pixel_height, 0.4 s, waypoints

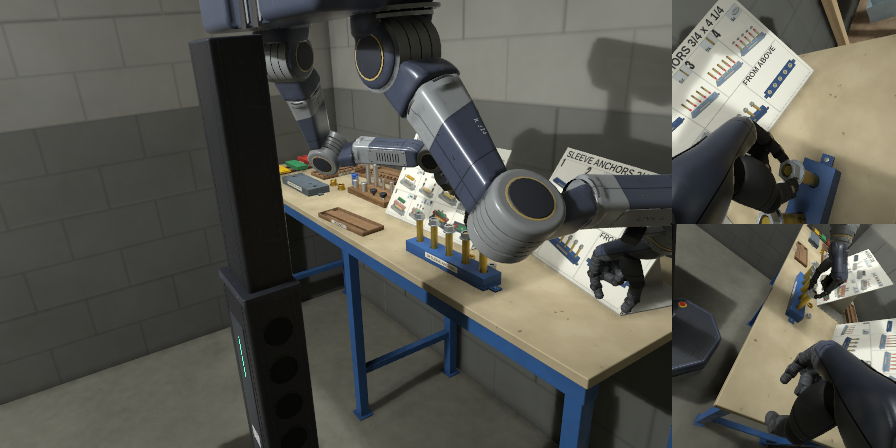R 439 452 727, 0 100 0, -35 0 94, 23, tips 16 20 124, 15 73 125, 7 43 74, -10 41 66, -21 39 60. L 316 475 1070, 0 100 1, -98 -1 20, 8, tips 14 -31 124, 15 -65 125, 7 -44 66, -10 -41 58, -21 -40 53. Base. Camera 595, -3 35 93, 100 8 0

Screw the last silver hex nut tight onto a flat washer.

R612297143500500500499t500500500i501499500m500500500r500499499l500500500 L482239118500577501492t501489497i501511497m500499497r500500499l500500499 B500500500
